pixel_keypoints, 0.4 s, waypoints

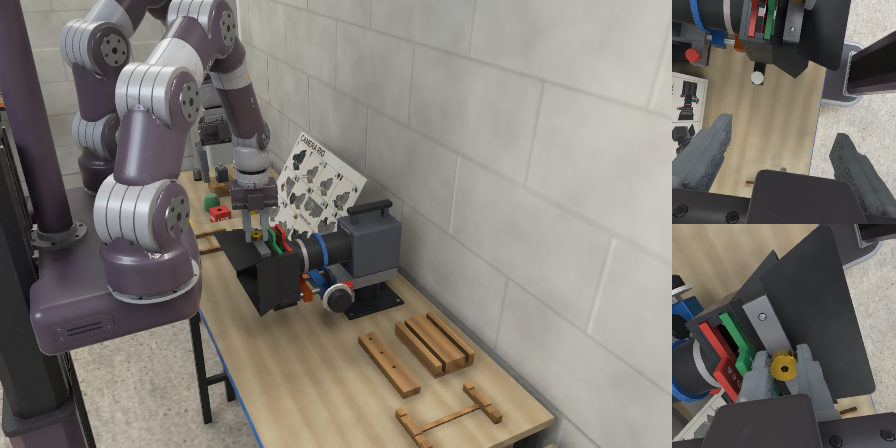R -172 22 1200, -1 89 46, -98 9 -20, 25. L -253 -117 1307, 15 98 13, -91 19 -38, 94. Base. Camera 823, 1 -88 -47

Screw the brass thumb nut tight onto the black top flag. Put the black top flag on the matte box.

R417438500432509505407517495 L384349500 B500500500
